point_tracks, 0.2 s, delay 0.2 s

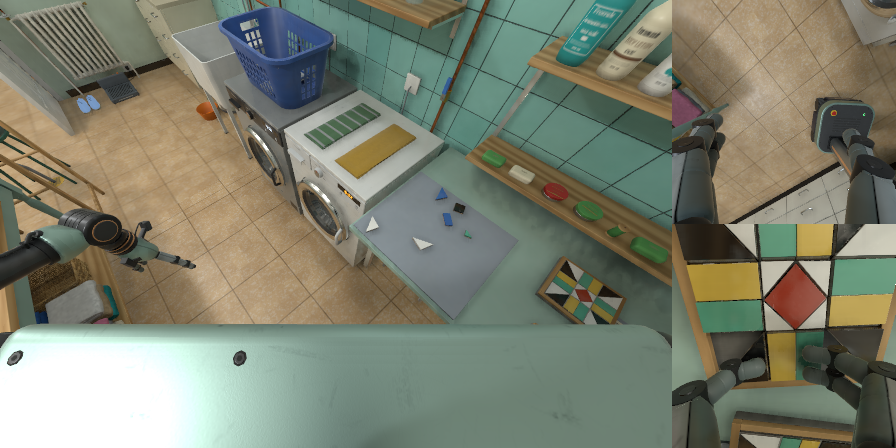R 712 399 663, -3 48 88, -83 -50 24, 35, tips 0 -27 130, 12 25 131, -12 26 131. L -511 124 671, 0 50 87, 100 0 0, 126, tips 0 75 145, 12 -74 147, -12 -74 147. Base. Camera 801, 0 -50 -87
0: (622.2, 359.9, 0.558)
1: (585.8, 363.9, 0.656)
2: (565.3, 351.8, 0.670)
3: (0.000, -0.027, 0.130)
4: (0.012, 0.025, 0.131)
5: (-0.012, 0.026, 0.131)
10: (133.2, 248.3, 0.567)
11: (188.9, 264.5, 0.671)
12: (140.2, 264.4, 0.671)
13: (0.000, 0.075, 0.145)
14: (0.012, -0.074, 0.147)
15: (-0.012, -0.074, 0.147)
base: (0.000, 0.000, 0.000)

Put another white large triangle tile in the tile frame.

0: (629.8, 360.0, 0.544)
1: (591.5, 364.1, 0.642)
2: (570.3, 351.6, 0.656)
3: (0.000, -0.028, 0.130)
4: (0.012, 0.026, 0.130)
5: (-0.012, 0.026, 0.130)
10: (133.3, 248.2, 0.568)
11: (188.9, 264.4, 0.671)
12: (140.2, 264.4, 0.672)
